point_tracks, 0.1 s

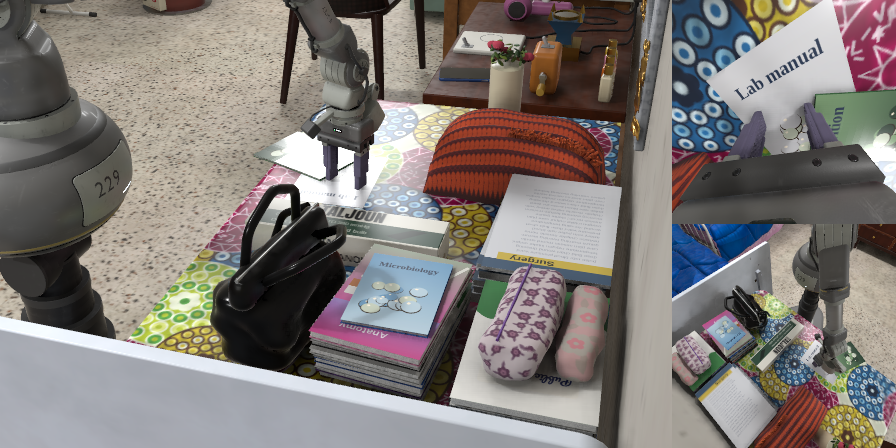R 19 -90 1583, 2 84 54, -82 -30 48, 55. Camera 769, -4 -85 -52
0: (344.4, 118.0, 1.518)
1: (361.6, 181.0, 1.565)
2: (328.8, 170.4, 1.601)

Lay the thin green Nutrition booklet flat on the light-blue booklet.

0: (344.0, 112.8, 1.513)
1: (361.5, 176.3, 1.559)
2: (328.3, 165.8, 1.595)
